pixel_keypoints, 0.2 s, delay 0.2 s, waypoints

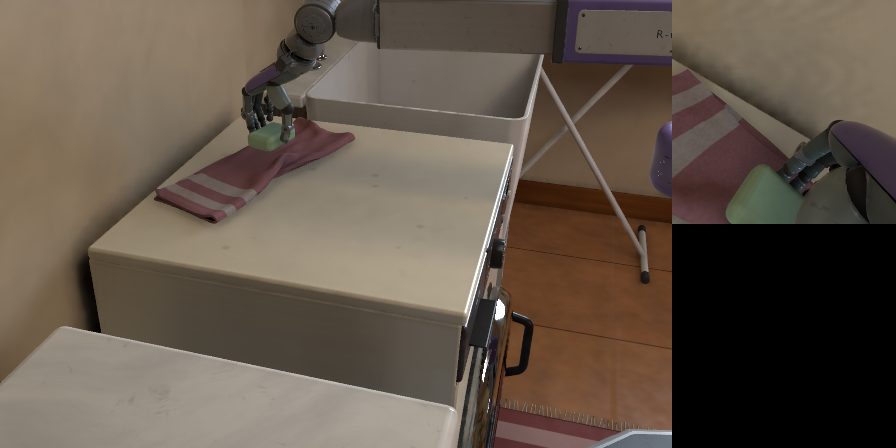R -118 -159 1356, 6 89 44, -86 -18 47, 47, tips 16 14 122, 21 75 123, 4 75 123, -12 75 120, -28 72 108. Camera 1448, 0 -88 -48

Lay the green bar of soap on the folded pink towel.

R412275544431374546408369539t499522495i499486498m500492498r501496499l500498500
